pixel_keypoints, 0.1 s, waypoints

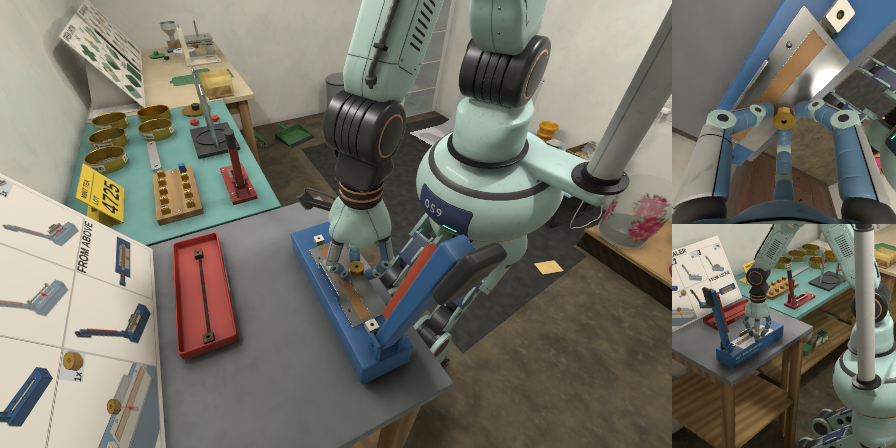R 35 73 548, 1 74 67, 82 -39 42, 28, tips 0 -22 147, 20 11 147, -19 11 147. Base. Camera 498, -2 -74 -67

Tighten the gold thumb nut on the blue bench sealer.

R523482501513568509526557492t500515495i483490493m519490491 B499501500
